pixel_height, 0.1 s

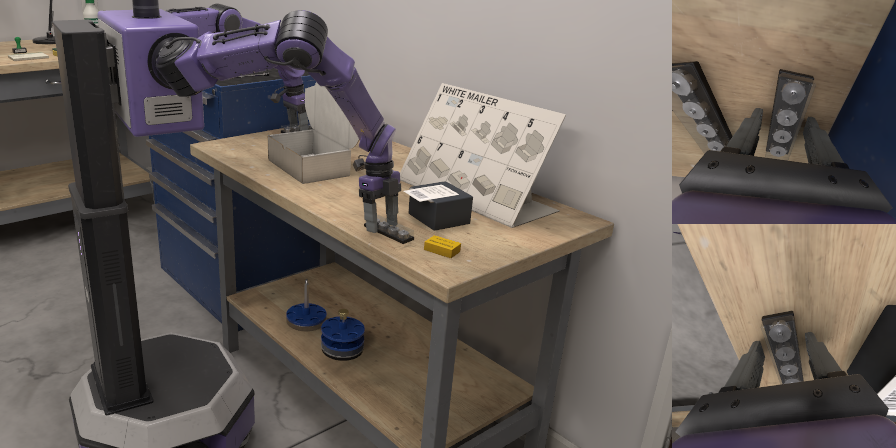R 125 652 1496, 9 99 -11, 75 0 66, 58. L -117 652 2339, 12 99 8, -57 0 82, 58. Base. Camera 670, 1 40 92, 100 -2 0

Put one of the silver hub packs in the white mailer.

L298126018500500500460 B500500500
